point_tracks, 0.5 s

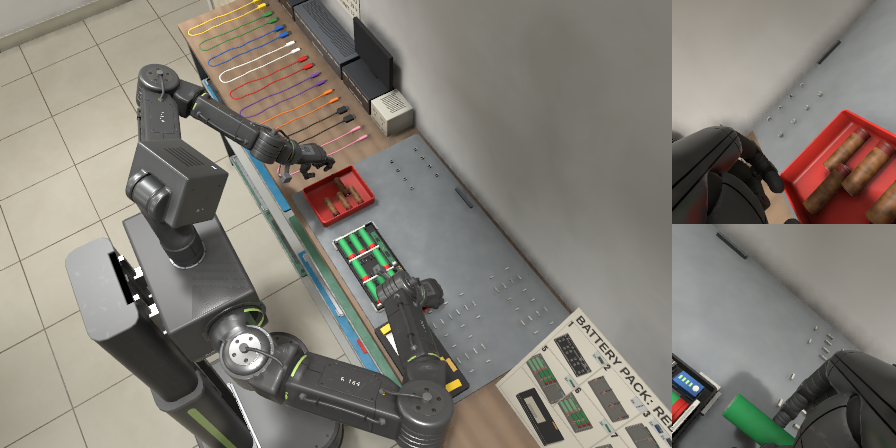R 199 179 1388, -3 51 86, 88 -40 27, 6, tips 13 26 104, 13 52 105, 6 38 53, -8 36 47, -18 35 43. L -43 -134 1577, 17 48 86, -91 42 -6, 13, tips 14 -21 90, 14 -57 92, 5 -36 62, -9 -34 55, -18 -32 50. Base. Camera 1370, -7 -52 -85
0: (428.7, 277.7, 1.284)
1: (415.3, 302.0, 1.384)
2: (424.6, 297.2, 1.391)
3: (0.013, 0.026, 0.104)
4: (0.013, 0.052, 0.105)
5: (0.006, 0.038, 0.053)
6: (-0.008, 0.036, 0.047)
7: (-0.018, 0.035, 0.043)
10: (309.6, 145.8, 1.473)
11: (313.2, 175.1, 1.576)
12: (324.4, 170.1, 1.578)
13: (0.014, -0.021, 0.090)
14: (0.014, -0.057, 0.092)
15: (0.005, -0.036, 0.062)
16: (-0.009, -0.034, 0.055)
17: (-0.018, -0.032, 0.050)
base: (0.000, 0.000, 0.000)

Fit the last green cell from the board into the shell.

0: (378.9, 238.8, 1.344)
1: (372.0, 260.2, 1.451)
2: (379.1, 256.6, 1.455)
3: (0.014, 0.038, 0.101)
4: (0.015, 0.041, 0.102)
10: (309.5, 145.7, 1.474)
11: (313.2, 175.0, 1.576)
12: (324.3, 169.9, 1.578)
13: (0.014, -0.022, 0.090)
